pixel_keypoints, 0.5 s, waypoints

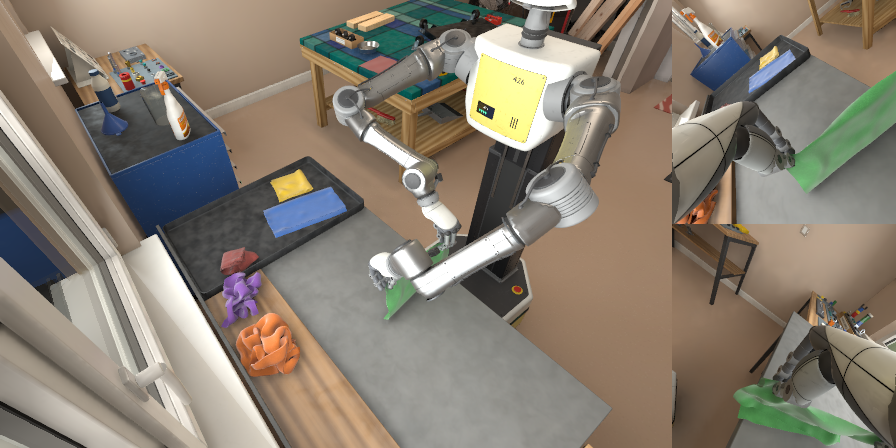R 342 58 1214, 12 74 66, 59 48 -65, 0, tips 16 37 134, 23 50 134, 6 51 135, -11 52 131. L 150 170 1123, 13 74 66, 59 49 -65, 0, tips 17 -42 135, 24 -55 136, 7 -55 135, -11 -52 132. Base. Camera 1061, -7 -69 -72

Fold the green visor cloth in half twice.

R588472562588515550593519549t502520493i499491496m500495496r500501500 L529528567537575553533570554t503477491i498513495m499507497r500500500 B500500500
